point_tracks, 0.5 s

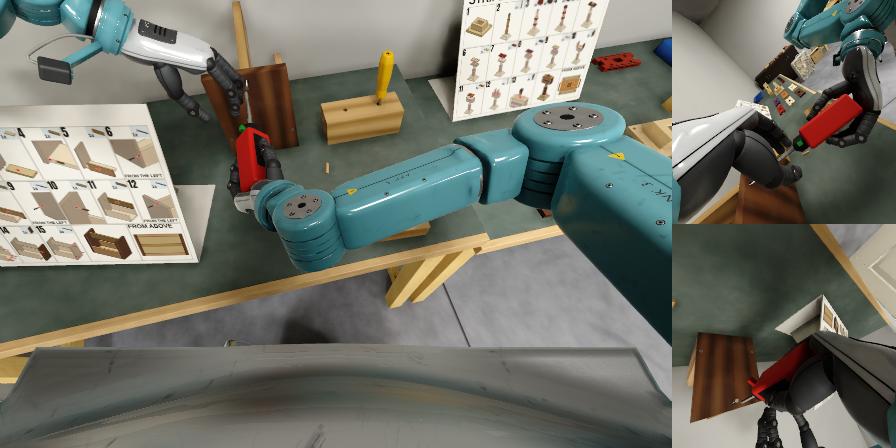R -132 -109 473, -22 -86 46, -69 47 55, 36, tips 15 21 124, 21 71 125, 4 72 126. L -187 -180 465, 17 47 87, -96 27 4, 31, tips 15 -24 124, 21 -71 126, 4 -70 125. Base. Head 0 62. Camera 1363, 0 -47 -88
0: (261.5, 219.1, 0.419)
1: (263.3, 145.1, 0.458)
2: (244.8, 165.5, 0.489)
3: (0.015, 0.021, 0.124)
4: (0.021, 0.071, 0.125)
5: (0.004, 0.072, 0.126)
10: (166.8, 31.4, 0.361)
11: (201.8, 114.4, 0.466)
12: (232.3, 105.3, 0.464)
13: (0.015, -0.024, 0.124)
14: (0.021, -0.071, 0.126)
15: (0.004, -0.070, 0.125)
base: (0.000, 0.000, 0.000)
head: (0.000, 1.084)

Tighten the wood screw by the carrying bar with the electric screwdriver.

0: (261.6, 218.9, 0.418)
1: (260.7, 147.7, 0.462)
2: (247.2, 162.7, 0.484)
3: (0.018, 0.056, 0.112)
4: (0.020, 0.047, 0.117)
5: (0.004, 0.058, 0.121)
10: (185.5, 1.3, 0.367)
11: (206.5, 81.9, 0.479)
12: (242.6, 74.0, 0.480)
13: (0.015, -0.019, 0.124)
14: (0.021, -0.074, 0.126)
15: (0.004, -0.075, 0.125)
